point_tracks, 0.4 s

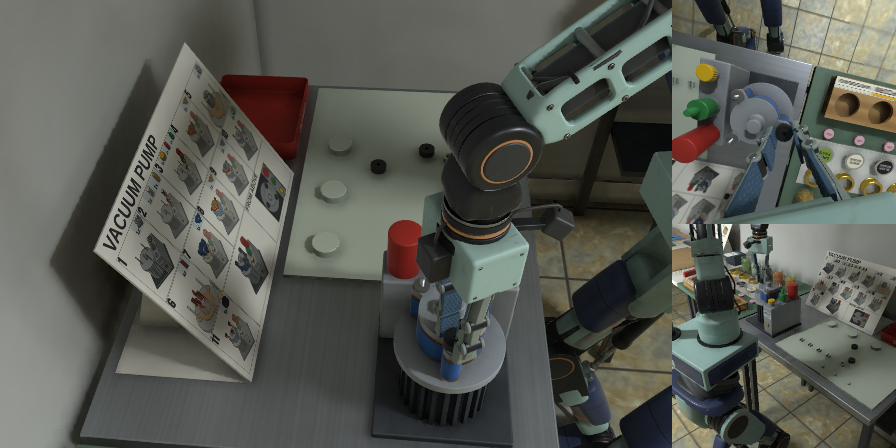R 132 121 799, 2 69 73, 38 67 -64, 26. Base. Camera 873, -2 -69 -73
0: (467.3, 261.9, 0.712)
1: (445.5, 316.9, 0.814)
2: (466.0, 349.2, 0.784)
base: (0.000, 0.000, 0.000)

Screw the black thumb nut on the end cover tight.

0: (468.2, 262.4, 0.711)
1: (452.4, 325.3, 0.806)
2: (458.8, 340.0, 0.792)
